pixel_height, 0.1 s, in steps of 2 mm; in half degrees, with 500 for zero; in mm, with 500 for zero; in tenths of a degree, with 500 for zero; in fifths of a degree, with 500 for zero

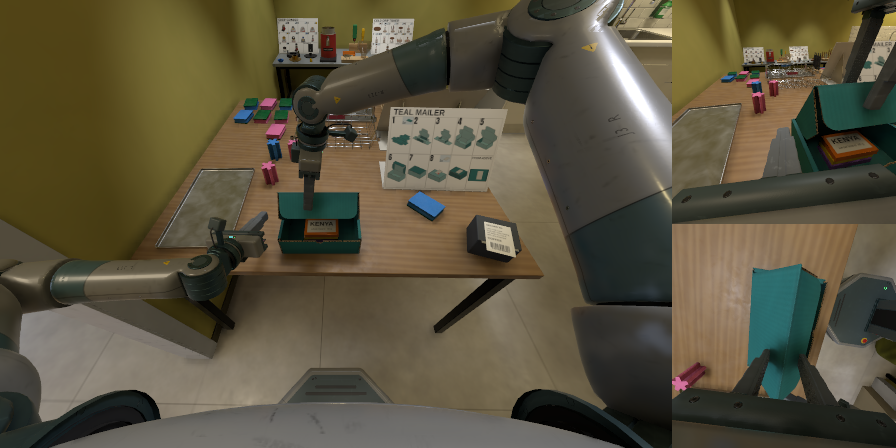R -75 435 457, -13 99 0, 1 0 -100, 52. L -214 494 439, 16 35 92, 98 -12 -13, 0. Base. Head 0 50. Camera 1400, 0 77 64, 100 0 0

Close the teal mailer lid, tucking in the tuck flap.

R308198481500500500499 L260208458481507492500 B500500500
